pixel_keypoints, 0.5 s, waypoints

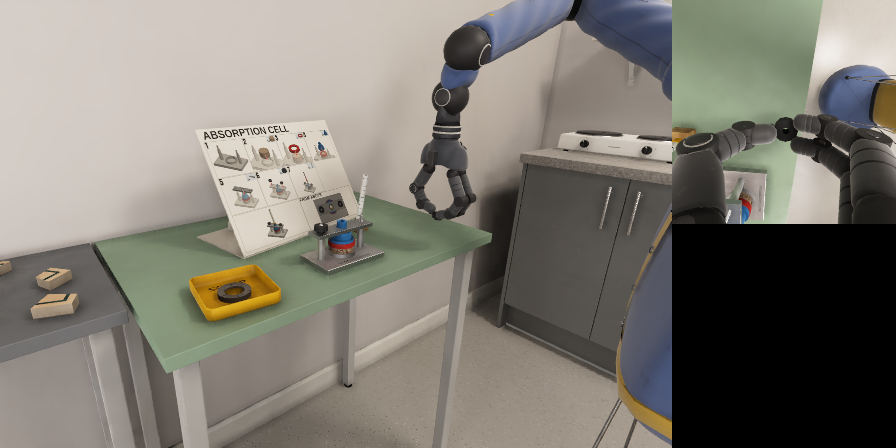R 239 -22 931, -2 94 33, 65 26 -71, 17, tips 0 -20 158, 15 20 160, -15 19 160. Base. Camera 359, 1 -94 -33

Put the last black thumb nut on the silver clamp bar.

R590376473581455459590455488t500520488i500482490m500482490 B500500500
